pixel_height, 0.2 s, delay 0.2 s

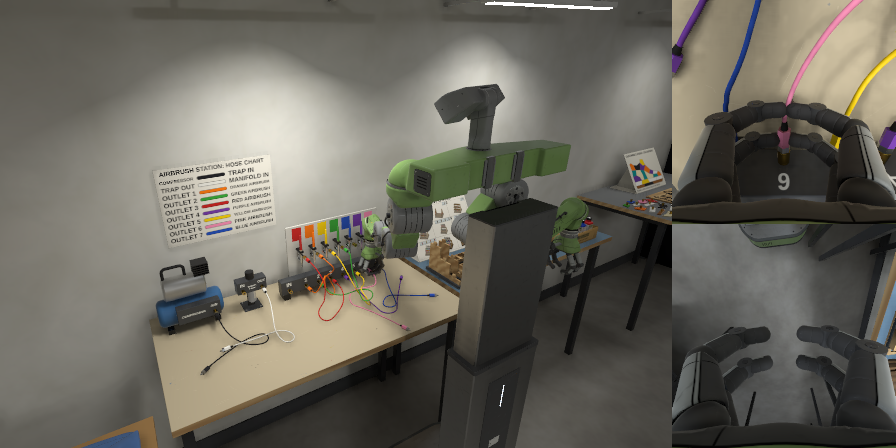R 852 788 1356, 0 100 0, -41 0 91, 25, tips 18 -21 131, 18 21 130, -18 21 131, -18 -21 131. L 141 941 1627, -1 100 -1, -88 -1 -48, 0, tips 18 8 130, 18 -5 130, -18 -11 128, -18 12 129. Base. Camera 982, -1 39 92, 100 3 0

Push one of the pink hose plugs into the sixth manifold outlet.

R559269195500500500499t500500500i500501500m500500500r500499500 L370272042500500500500t500483487i500525478m500523484r500476483 B500500500
